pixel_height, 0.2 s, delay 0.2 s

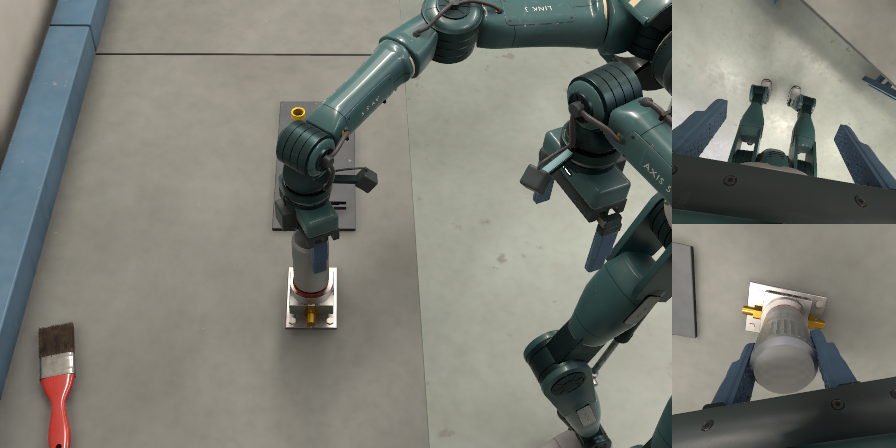R -37 1071 894, 1 100 1, 41 0 -91, 53. L 284 868 762, 0 100 0, -38 0 92, 110. Camera 1191, 0 75 66, 100 0 0

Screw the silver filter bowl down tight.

R309249120502609500495 L567226323
